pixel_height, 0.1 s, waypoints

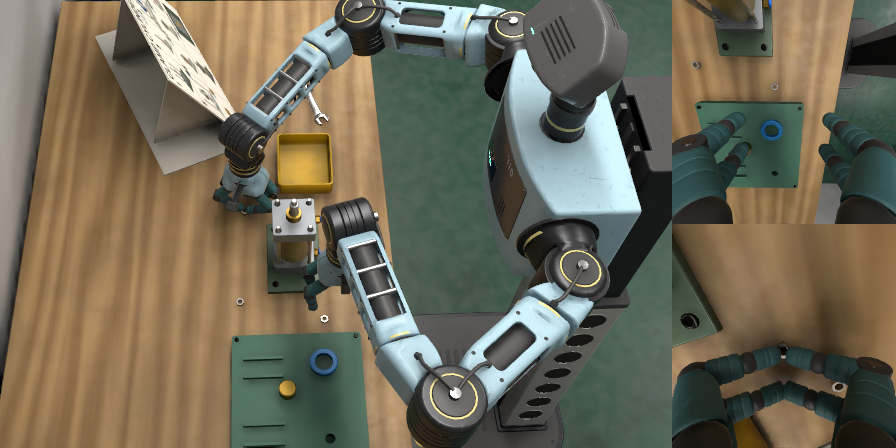R -105 1449 965, 0 100 0, -97 0 25, 3, tips 19 -10 109, 19 9 108, -19 6 108, -19 -6 108. L 70 1293 689, 0 100 1, 100 0 6, 76, tips 19 46 131, 19 -46 131, -19 -46 131, -19 46 131. Base. Camera 1447, 4 84 54, 100 -5 0

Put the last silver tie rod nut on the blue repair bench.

R247205000500500500497t500500500i500499500m500500500r500500500 L339293154500500500499t500499500i500500500m500500500r500499500 B500500500
